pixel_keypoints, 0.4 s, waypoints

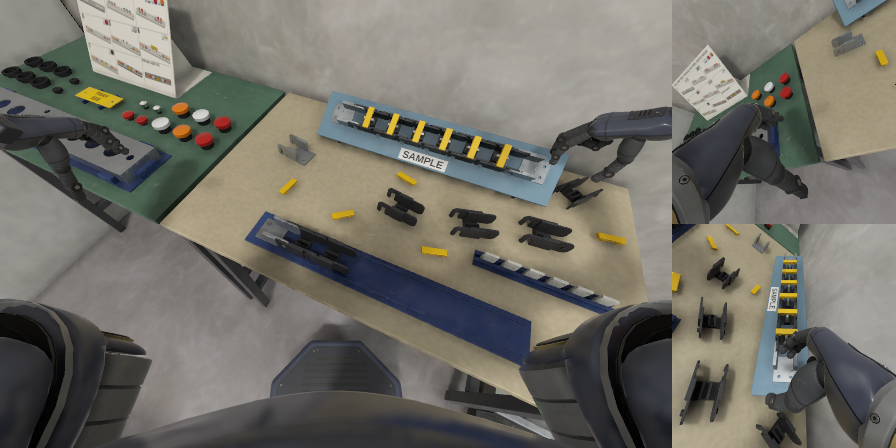R 497 -119 524, -1 53 85, -74 -57 35, 64, tips 15 7 124, 24 86 125, 7 87 125, -10 40 66, -21 39 59. L -437 -100 471, 0 53 85, -18 84 -52, 96, tips 15 12 123, 21 -106 124, 4 -106 125, -13 -107 122, -28 -104 102. Base. Head 0 58. Camera 1379, 0 -53 -85

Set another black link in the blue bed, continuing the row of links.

R832334569792427548750389565t500500500i500500500m500500500r500500500l499500499 L201332500 B500500500 E499499
